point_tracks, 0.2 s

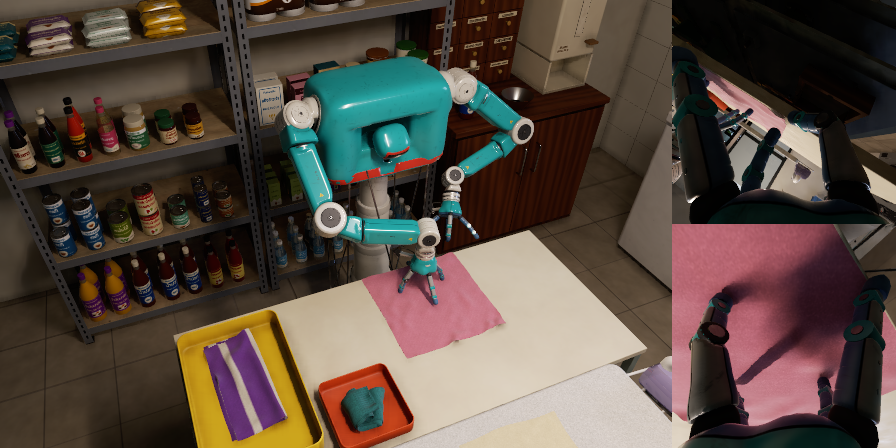R 271 190 1775, 2 77 64, 93 -24 26, 126, tips 0 -73 123, 92 0 112, 0 73 123, -92 0 112. L 384 47 1920, -11 98 -16, 12 18 98, 16, tips 0 15 123, 96 0 109, 0 -15 123, -96 0 108. Base. Camera 1307, -2 -76 -64
0: (423.5, 255.2, 1.698)
1: (399.7, 289.1, 1.756)
2: (440.9, 276.6, 1.794)
3: (0.000, -0.073, 0.123)
4: (0.092, 0.000, 0.112)
5: (0.000, 0.073, 0.123)
6: (-0.092, 0.000, 0.112)
10: (449.6, 202.7, 1.939)
11: (446.6, 237.6, 1.937)
12: (447.3, 236.0, 1.902)
13: (0.000, 0.015, 0.123)
14: (0.096, 0.000, 0.109)
15: (0.000, -0.015, 0.123)
16: (-0.096, 0.000, 0.108)
base: (0.000, 0.000, 0.000)

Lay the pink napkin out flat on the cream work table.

0: (422.2, 252.9, 1.705)
1: (398.5, 286.7, 1.764)
2: (439.6, 274.3, 1.801)
3: (0.000, -0.072, 0.123)
4: (0.096, 0.000, 0.108)
5: (0.000, 0.072, 0.124)
6: (-0.096, 0.000, 0.108)
10: (449.6, 202.7, 1.939)
11: (446.5, 237.6, 1.937)
12: (447.3, 236.0, 1.902)
15: (0.000, -0.014, 0.124)
